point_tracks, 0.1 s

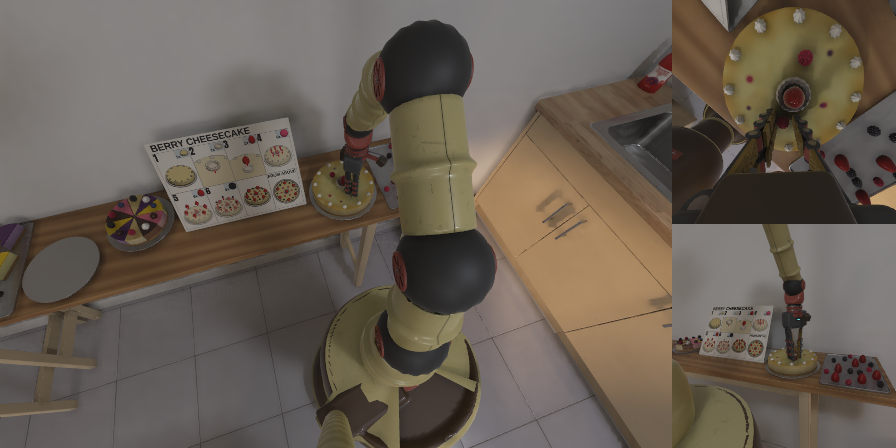R 60 -128 983, 0 49 87, 37 -81 46, 27. Base. Camera 865, 0 -49 -87
0: (354.6, 162.0, 0.879)
1: (350.1, 190.8, 0.973)
2: (354.8, 180.7, 0.994)
base: (0.000, 0.000, 0.000)

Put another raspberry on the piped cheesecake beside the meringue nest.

0: (354.9, 161.2, 0.875)
1: (350.3, 190.2, 0.969)
2: (355.0, 180.0, 0.990)
